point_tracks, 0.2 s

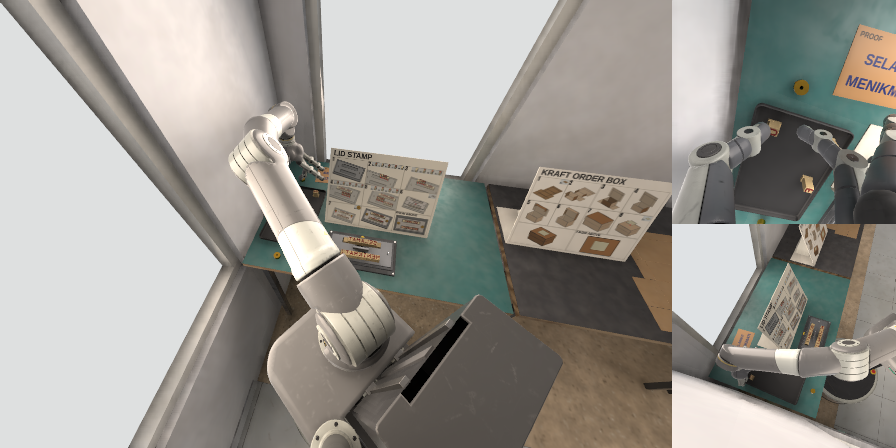R -186 -211 1079, 1 59 81, 100 -3 2, 36, tips 0 -31 176, 30 124 157, 0 28 178, -30 124 157. Base. Head -42 54. Camera 828, 0 -59 -81
0: (288.8, 152.9, 0.982)
1: (286.8, 175.4, 1.078)
2: (299.4, 175.1, 1.079)
3: (0.000, -0.031, 0.176)
4: (0.030, 0.124, 0.157)
5: (0.000, 0.028, 0.178)
6: (-0.030, 0.124, 0.157)
base: (0.000, 0.000, 0.000)
head: (-0.741, 0.944)

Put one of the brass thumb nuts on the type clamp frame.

0: (294.5, 147.5, 1.006)
1: (291.7, 169.8, 1.103)
2: (304.2, 169.4, 1.104)
4: (0.030, 0.125, 0.157)
5: (0.000, 0.029, 0.178)
6: (-0.030, 0.125, 0.157)
